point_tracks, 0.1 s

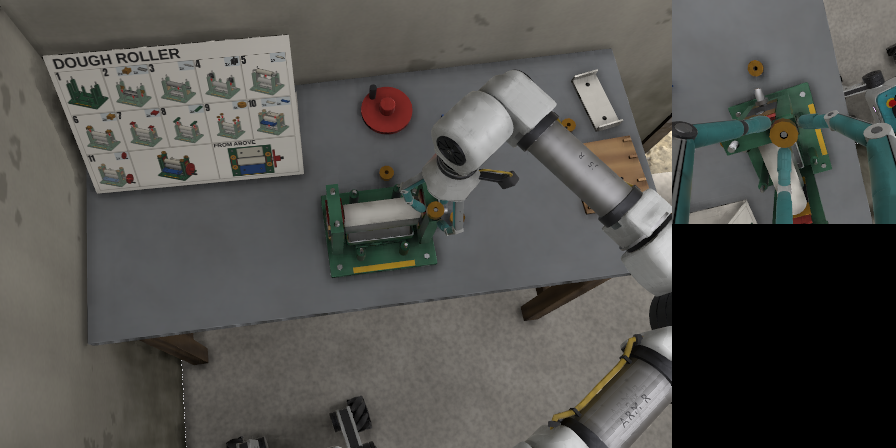R 170 -24 1065, 0 31 95, -65 72 -24, 33, tips 0 -23 198, 21 12 199, -19 12 199. Base. Camera 1179, 0 -31 -95
0: (446.3, 182.5, 0.951)
1: (444.0, 197.7, 1.071)
2: (425.0, 220.0, 1.058)
3: (0.000, -0.023, 0.198)
4: (0.021, 0.012, 0.199)
5: (-0.019, 0.012, 0.199)
base: (0.000, 0.000, 0.000)

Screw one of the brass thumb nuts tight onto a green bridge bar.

0: (446.1, 182.1, 0.950)
1: (434.4, 193.0, 1.073)
2: (434.5, 224.3, 1.055)
3: (0.000, -0.024, 0.199)
4: (0.022, 0.013, 0.199)
5: (-0.021, 0.012, 0.199)
